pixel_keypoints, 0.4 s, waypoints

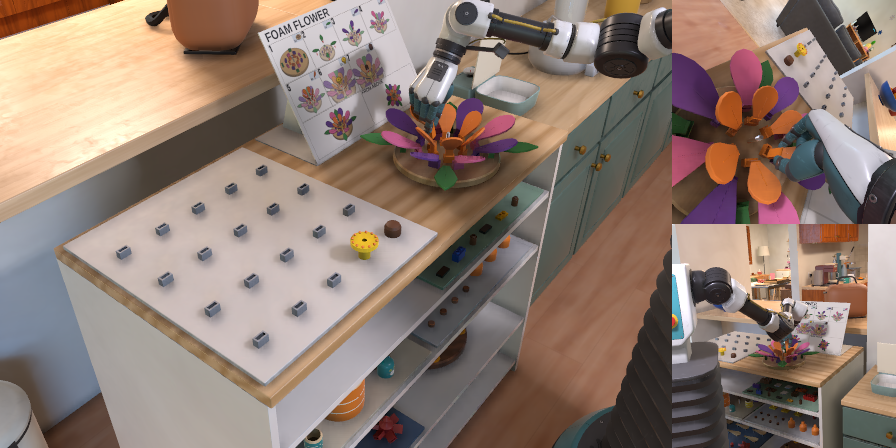R 205 -213 1461, -5 71 70, -53 57 -62, 3, tips 15 34 124, 16 59 126, 7 45 63, -10 43 56, -22 42 51. Base. Camera 774, -2 -81 -59

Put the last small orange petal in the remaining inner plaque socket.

R602277501595349497591354499t502517494i503481493m500500500r500500500l501499501 B500500500
